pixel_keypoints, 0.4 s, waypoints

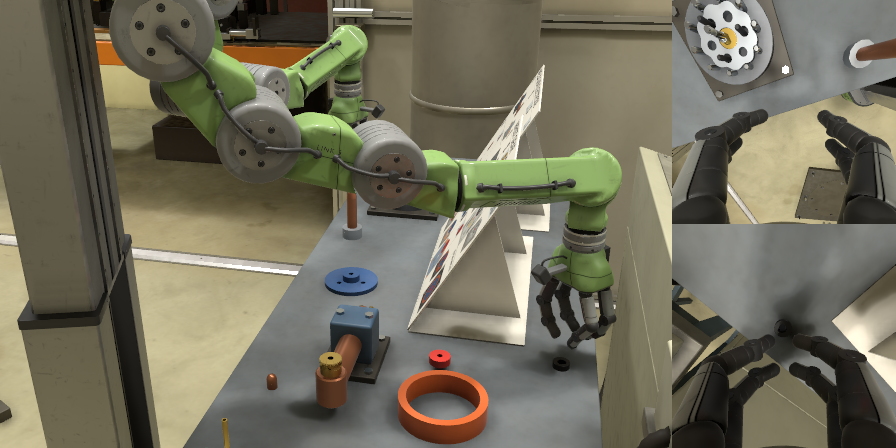R 363 167 1175, 3 91 41, -51 -34 79, 18, tips 19 -17 144, 18 17 144, -18 13 143, -18 -13 143. L 29 -147 1735, 2 91 41, -58 35 -74, 55, tips 19 45 147, 18 -26 146, -18 -59 147, -18 59 146. Base. Camera 699, -2 -91 -41

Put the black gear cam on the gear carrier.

R742556500747673495722649505t500492502i500508503m500512503r500488503 L511325500502410498522394501t500499500i500500500m500500500r500500500 B500500500
